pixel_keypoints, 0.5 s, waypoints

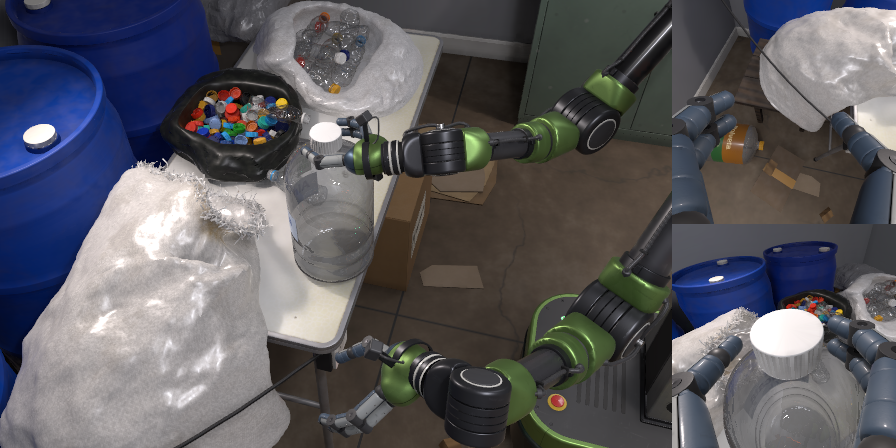R -18 -158 1243, -67 -33 67, 71 -54 45, 78, tips 0 -47 145, 12 47 147, -12 48 146. L 4 237 954, -78 32 53, 15 -73 67, 88, tips 0 53 145, 12 -52 147, -12 -52 147. Camera 1153, -4 -68 -73

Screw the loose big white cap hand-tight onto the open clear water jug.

R552361536486397492497345511t500499500i500501500m500500500 L572718501507693502496797499t500500500i500500500m500500500
